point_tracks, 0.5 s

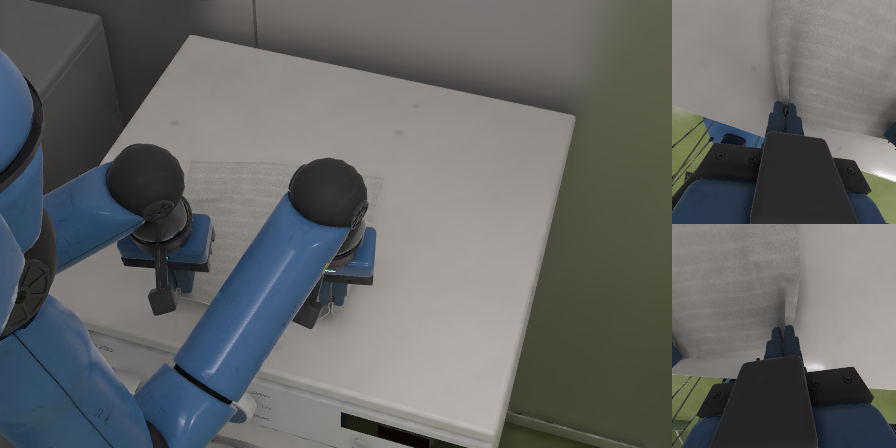R -4 77 1199, 1 47 88, 100 7 -5, 6. L -183 64 1209, 2 47 88, 100 7 -6, 6. Camera 1820, 1 -68 -73
0: (329.4, 243.1, 1.093)
1: (320.1, 288.6, 1.199)
2: (342.5, 290.2, 1.198)
10: (162.4, 229.8, 1.103)
11: (190.2, 277.9, 1.209)
12: (168.2, 276.2, 1.210)

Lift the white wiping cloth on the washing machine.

0: (330.8, 232.8, 1.087)
1: (321.8, 279.4, 1.193)
2: (343.3, 280.9, 1.192)
10: (160.9, 220.1, 1.098)
11: (188.4, 269.2, 1.203)
12: (167.5, 267.6, 1.205)
